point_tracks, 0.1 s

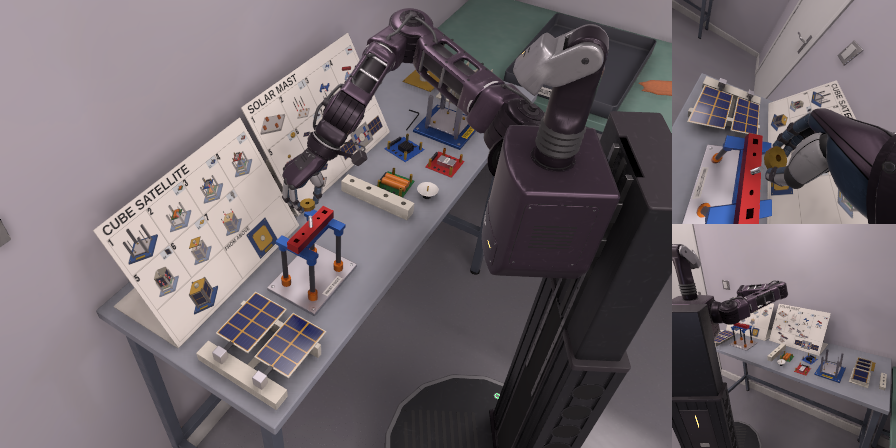R -63 -40 1243, 3 69 72, -90 34 -29, 21, tips 12 16 105, 20 50 106, 5 49 105, -8 36 47, -18 35 43. Base. Camera 1099, 0 -70 -71
0: (299.3, 156.1, 1.157)
1: (312.9, 199.3, 1.249)
2: (293.8, 206.1, 1.237)
3: (0.012, 0.016, 0.105)
4: (0.020, 0.050, 0.106)
5: (0.005, 0.049, 0.105)
6: (-0.008, 0.036, 0.047)
7: (-0.018, 0.035, 0.043)
base: (0.000, 0.000, 0.000)

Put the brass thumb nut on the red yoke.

0: (299.6, 155.1, 1.159)
1: (309.6, 199.6, 1.249)
2: (297.5, 203.9, 1.241)
3: (0.015, 0.029, 0.103)
4: (0.018, 0.041, 0.103)
5: (0.005, 0.046, 0.104)
